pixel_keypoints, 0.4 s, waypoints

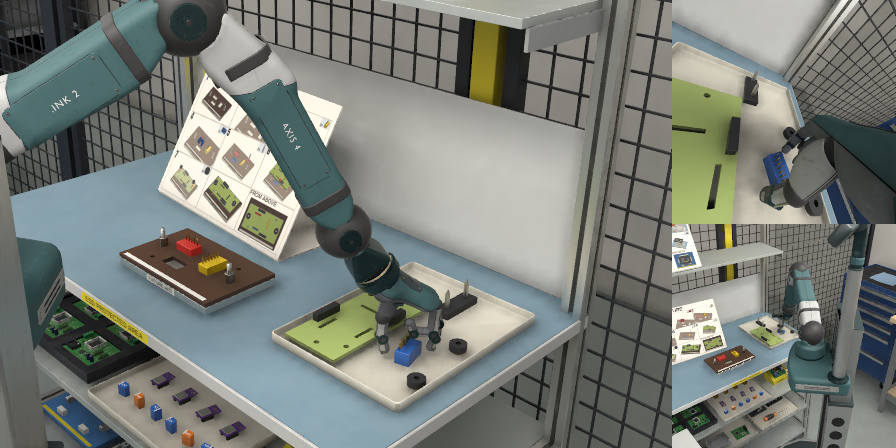R 107 178 1343, -6 87 49, 99 -2 17, 36, tips 15 12 125, 15 83 125, 6 43 74. Base. Camera 1608, 1 -91 -42

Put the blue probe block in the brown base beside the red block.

R574599478550673505591683491t500500500i500500500m500500499 B500500500
